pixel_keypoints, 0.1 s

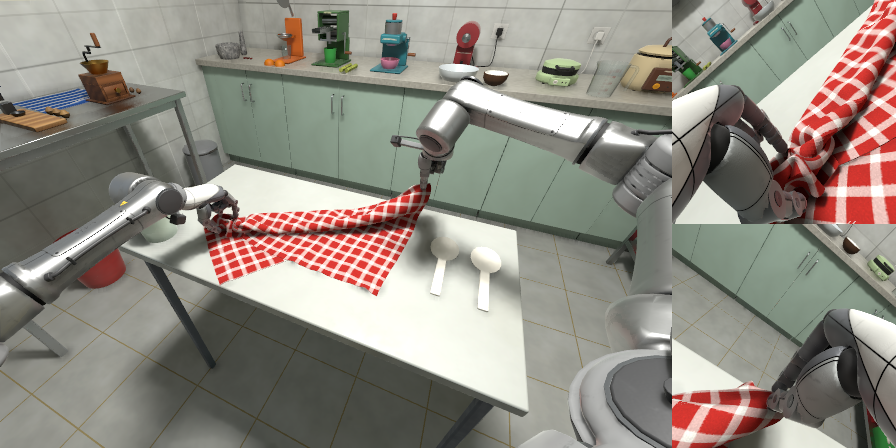R 239 -111 776, 3 72 69, 40 -64 65, 0, tips 17 41 134, 18 56 136, 7 48 68, -11 47 60. L -295 -9 777, 14 61 78, -54 71 -46, 30, tips 13 -18 134, 16 -82 136, 7 -47 76, -11 -44 70. Head -21 39. Camera 535, 0 -77 -63

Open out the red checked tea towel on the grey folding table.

R596376500586441496588433503t506543475i510457471m500500500r499499501 L369447500385502502396486498t500499501i500500500m500501504r500500500
